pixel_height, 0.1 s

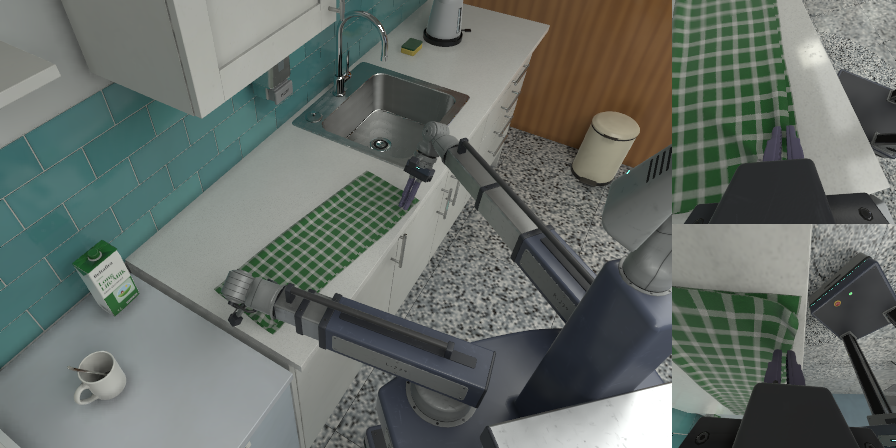R 212 1092 1076, -33 87 -38, 75 0 -66, 6. L -127 1092 710, 36 86 36, 71 0 -71, 6. Camera 1123, 0 74 67, 100 0 0

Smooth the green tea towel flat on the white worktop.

R401208018510500490502 L289304018488494508502
